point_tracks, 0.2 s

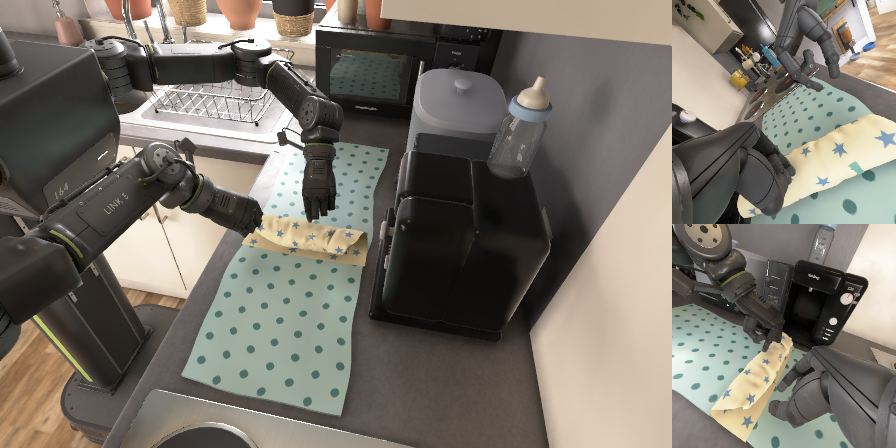R -164 -8 747, 4 36 93, 98 16 -11, 6, tips 12 26 105, 13 52 105, 6 36 62, -8 34 55, -18 33 50. L -51 -12 810, -5 81 58, -1 -58 81, 0, tips 18 -37 67, 15 -39 104, 5 -37 63, -8 -34 56, -19 -32 50. Camera 615, 3 -72 -69
0: (228.6, 190.6, 0.635)
1: (240.7, 217.7, 0.748)
2: (253.8, 219.9, 0.745)
3: (0.012, 0.026, 0.105)
4: (0.013, 0.052, 0.105)
5: (0.006, 0.036, 0.062)
6: (-0.008, 0.034, 0.055)
7: (-0.018, 0.033, 0.050)
10: (311.1, 163.8, 0.740)
11: (310.2, 214.1, 0.818)
12: (309.9, 219.8, 0.802)
13: (0.018, -0.037, 0.067)
14: (0.015, -0.039, 0.104)
15: (0.005, -0.037, 0.063)
16: (-0.008, -0.034, 0.056)
17: (-0.019, -0.032, 0.050)

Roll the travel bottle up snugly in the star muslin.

0: (228.7, 190.8, 0.635)
1: (240.8, 217.9, 0.748)
2: (253.8, 220.1, 0.745)
5: (0.005, 0.036, 0.062)
10: (310.1, 166.8, 0.732)
11: (309.4, 217.3, 0.810)
12: (309.0, 223.1, 0.794)
13: (0.017, -0.038, 0.067)
14: (0.014, -0.042, 0.105)
17: (-0.018, -0.033, 0.051)
